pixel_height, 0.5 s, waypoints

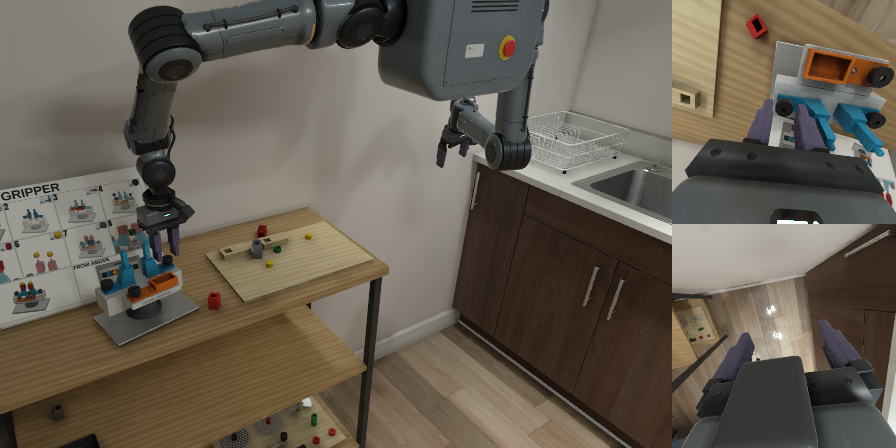R 423 611 1676, 3 95 31, 82 -21 54, 94. L -369 639 1036, 0 100 0, -71 0 -70, 32. Base. Camera 775, 2 47 88, 100 -4 0

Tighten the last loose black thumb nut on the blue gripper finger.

R451157165500500500500 L165252136500382500500 B500500500
